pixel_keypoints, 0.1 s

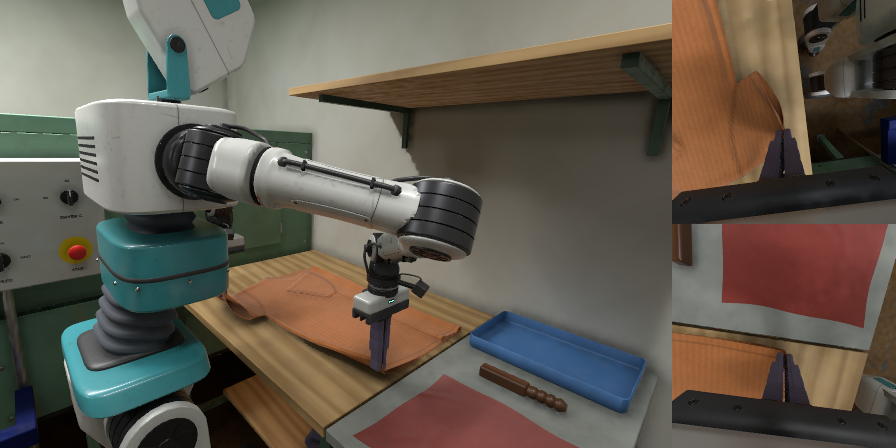R 91 301 771, -3 98 20, -74 11 -66, 4. L -338 201 1050, -4 98 21, -74 11 -66, 3. Base. Camera 1257, 3 -98 -21

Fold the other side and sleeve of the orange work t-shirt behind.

R543628497544701501535709495 L383542498383600501387598496 B463500500
